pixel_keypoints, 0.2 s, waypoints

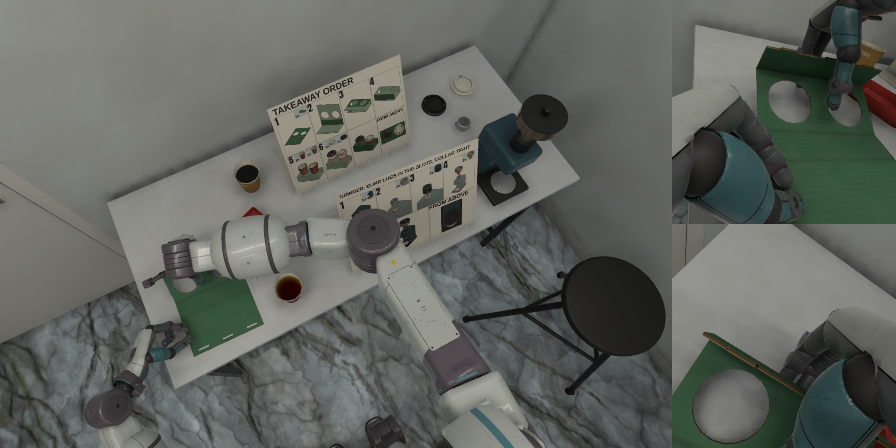R -401 125 1228, 10 55 83, -42 -73 53, 73, tips 21 11 154, 30 105 155, 6 105 154. L -423 310 1193, 67 -7 74, 43 85 -31, 0, tips 25 -44 153, 25 -72 155, 9 -54 93. Base. Camera 2030, 1 -35 -94

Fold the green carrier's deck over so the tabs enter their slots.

R344532497365583497357544498t500500500i501499500m500500500 L309682511352668510350659510t491500499i500499500m500500501 B500500500
